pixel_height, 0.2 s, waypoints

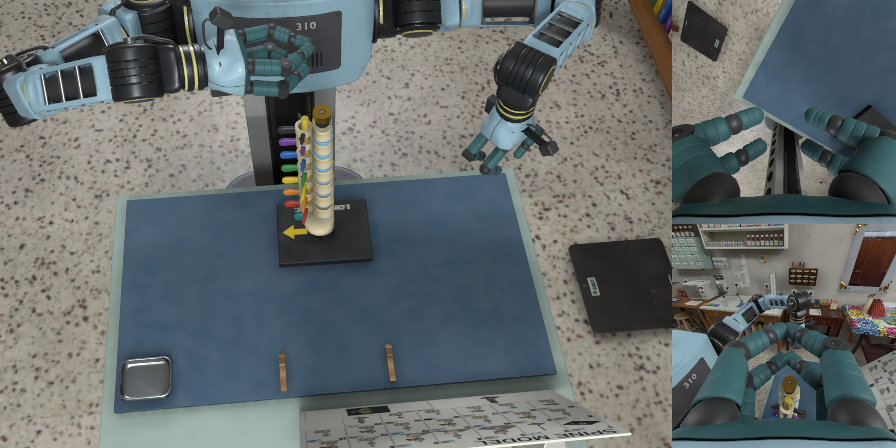R -41 751 735, 95 15 29, 29 -1 -96, 0, tips 19 -3 130, 19 7 131, -19 8 129, -19 -2 128. L 283 1039 776, 0 100 0, -77 0 -64, 35, tips 18 25 110, 19 -25 110, -19 -25 109, -19 25 109. Base. Camera 1219, 1 85 53, 100 -1 0

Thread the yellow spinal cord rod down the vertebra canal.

R301056466501500499500t500519488i500471480m500474483r500523484 L497160180500501500501t500500500i500500500m500500500r500499500 B500500500
